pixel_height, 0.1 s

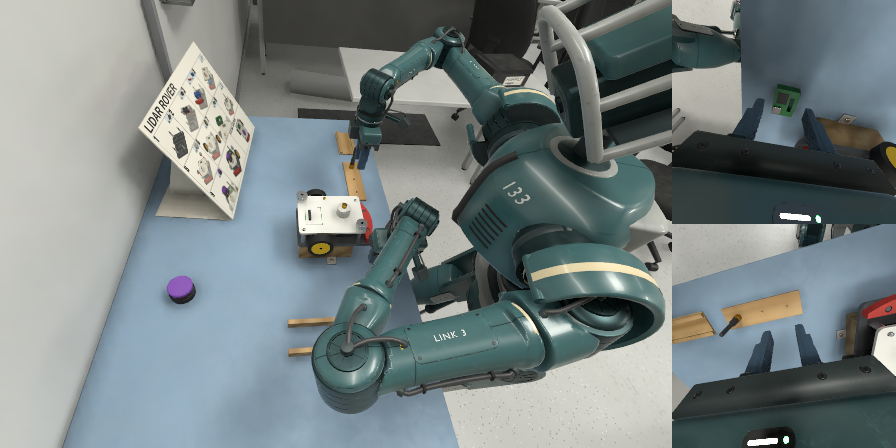R 133 554 712, 0 100 0, 11 0 -99, 32. L 193 630 451, -4 97 25, -99 -1 -14, 54. Base. Camera 675, 9 75 65, 99 -12 0

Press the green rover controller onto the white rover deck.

R359159121 L384256046500500500500 B500500500
